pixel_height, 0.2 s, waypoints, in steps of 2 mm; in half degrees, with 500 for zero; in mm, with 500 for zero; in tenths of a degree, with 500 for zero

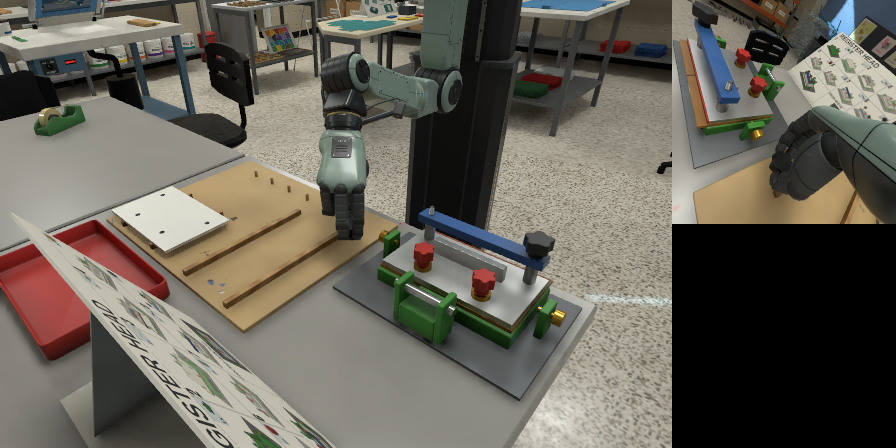R 16 432 676, 0 100 0, -12 0 -99, 30, tips 19 30 148, 31 79 150, 8 80 149, -13 51 67. Base. Camera 1399, -2 54 84, 100 3 0

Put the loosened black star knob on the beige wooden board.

R349230475499500501485t501515496i499493499m500493497r500499500 B500500500
